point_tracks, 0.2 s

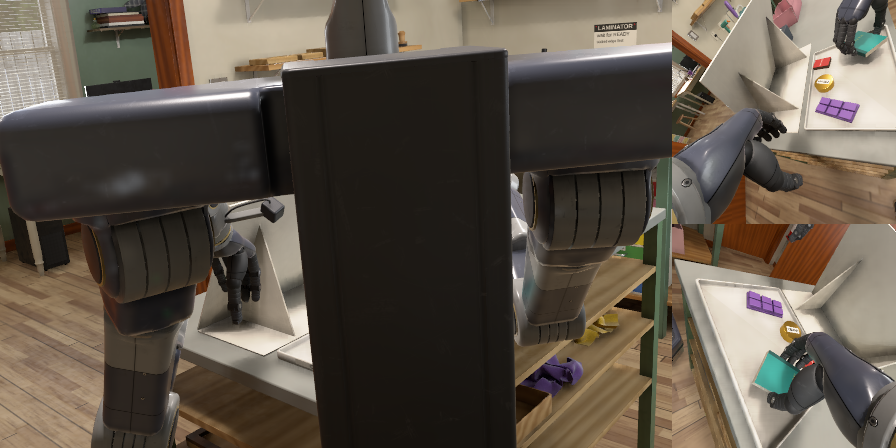R 165 140 1241, 9 96 27, -99 5 13, 53, tips 15 12 124, 21 80 125, 4 81 125, -13 82 122, -28 77 109. L -141 123 1088, 9 96 27, -15 28 -95, 69, tips 15 -5 125, 21 -89 126, 4 -89 125, -13 -90 122, -27 -90 109. Base. Camera 1385, -9 -96 -27
0: (425.3, 237.8, 1.209)
1: (450.1, 302.1, 1.236)
2: (408.2, 303.7, 1.246)
3: (0.015, 0.012, 0.124)
4: (0.021, 0.080, 0.125)
5: (0.004, 0.081, 0.125)
6: (-0.013, 0.082, 0.122)
7: (-0.028, 0.077, 0.109)
10: (233.5, 228.0, 1.056)
11: (235.5, 314.2, 1.046)
12: (251.1, 291.9, 1.130)
13: (0.015, -0.005, 0.125)
14: (0.021, -0.089, 0.126)
15: (0.004, -0.089, 0.125)
16: (-0.013, -0.090, 0.122)
17: (-0.027, -0.090, 0.109)
base: (0.000, 0.000, 0.000)

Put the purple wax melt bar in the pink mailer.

0: (425.3, 228.2, 1.200)
1: (445.9, 293.5, 1.227)
2: (412.4, 294.4, 1.237)
3: (0.015, 0.031, 0.122)
4: (0.020, 0.070, 0.124)
5: (0.005, 0.075, 0.124)
6: (-0.013, 0.078, 0.122)
10: (245.2, 229.3, 1.068)
11: (243.7, 314.6, 1.058)
12: (265.2, 292.3, 1.142)
17: (-0.027, -0.091, 0.109)
